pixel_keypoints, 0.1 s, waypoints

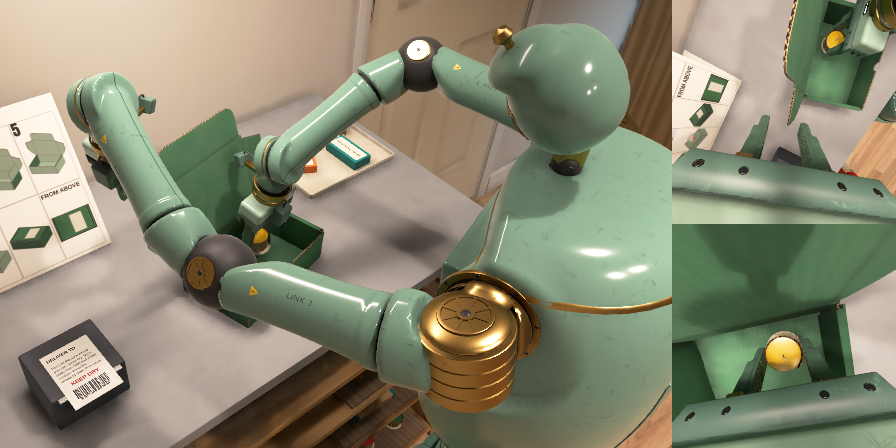R -153 20 1312, -28 62 73, 54 -53 66, 48. L -319 -40 1089, -2 58 81, 83 46 -31, 40. Base. Camera 954, 8 -74 -67

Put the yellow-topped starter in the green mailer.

R433466510410538512430512508 L284386499315474500287449499 B500500501
